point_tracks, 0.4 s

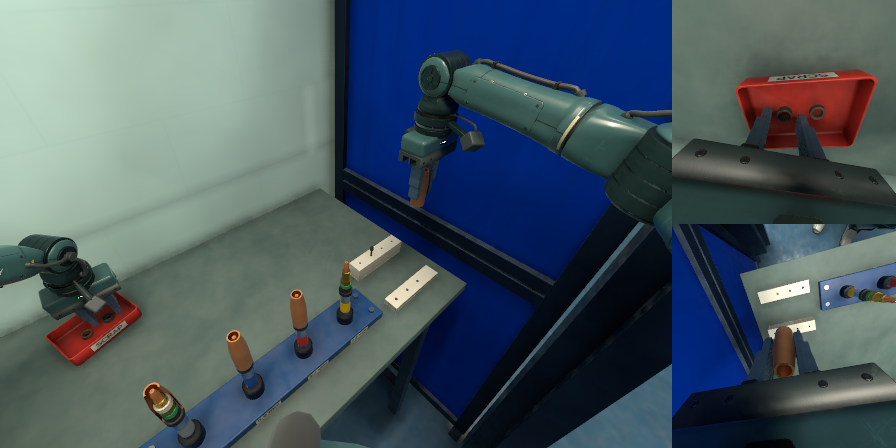R 166 -68 599, 0 77 63, -75 42 -52, 27. L -502 195 659, -8 70 71, -75 43 -51, 34. Base. Camera 596, 0 -77 -64
0: (431.7, 129.4, 0.523)
1: (426.2, 184.2, 0.611)
2: (411.8, 192.7, 0.586)
10: (74.6, 282.1, 0.573)
11: (89.4, 320.3, 0.645)
12: (117.7, 305.9, 0.672)
base: (0.000, 0.000, 0.000)

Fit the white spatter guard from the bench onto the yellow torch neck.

0: (431.9, 129.1, 0.522)
1: (424.5, 185.1, 0.607)
2: (413.9, 191.4, 0.589)
10: (28.0, 278.7, 0.519)
11: (50.2, 322.5, 0.588)
12: (82.4, 305.6, 0.617)
